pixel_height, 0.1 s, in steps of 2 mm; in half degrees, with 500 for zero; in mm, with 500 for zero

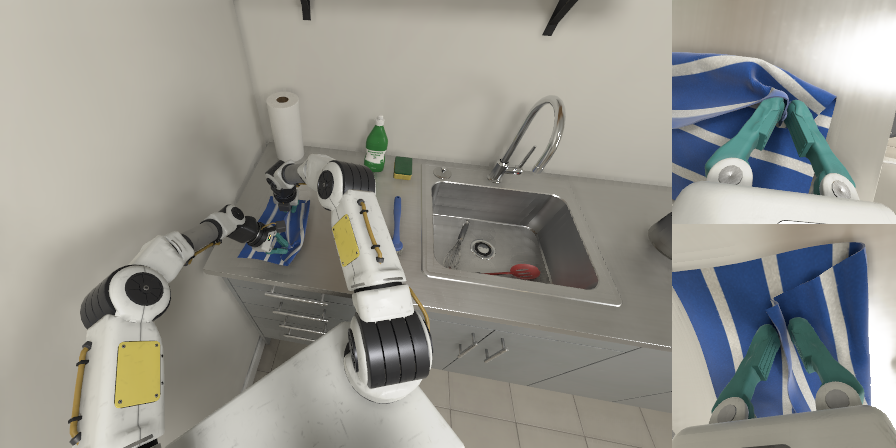R -155 727 635, -2 97 23, 100 4 -7, 9. L -155 715 471, 57 81 13, -20 29 -94, 2. Camera 1659, 0 79 62, 100 0 0

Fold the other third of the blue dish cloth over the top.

R288207466500500500491 L282247472500500500501
